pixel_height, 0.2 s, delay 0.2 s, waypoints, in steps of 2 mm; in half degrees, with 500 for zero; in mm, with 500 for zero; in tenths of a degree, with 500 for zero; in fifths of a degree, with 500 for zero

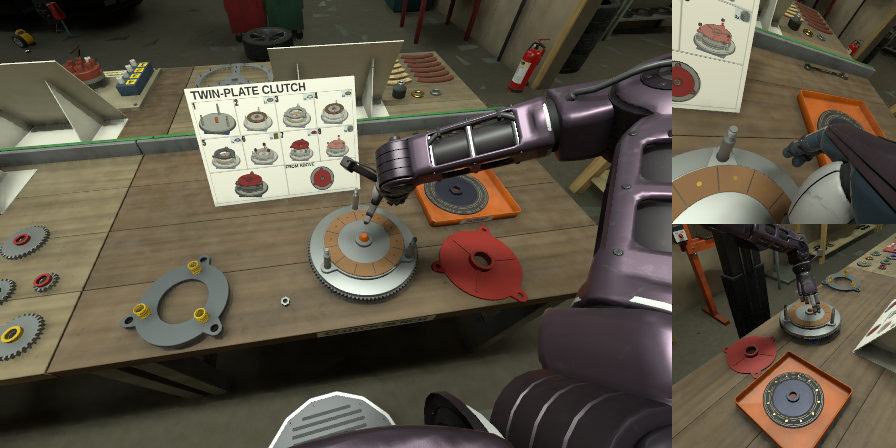R 89 444 395, -22 97 -3, 49 14 86, 81, tips 13 -11 103, 20 89 104, 5 90 105, -8 33 56, -18 33 50. Base. Head -13 52. Camera 1432, 0 79 62, 100 0 0

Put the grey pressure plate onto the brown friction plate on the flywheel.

R360204505499469497500t500500500i500501500m500501500r500500500l499501500 B500500500
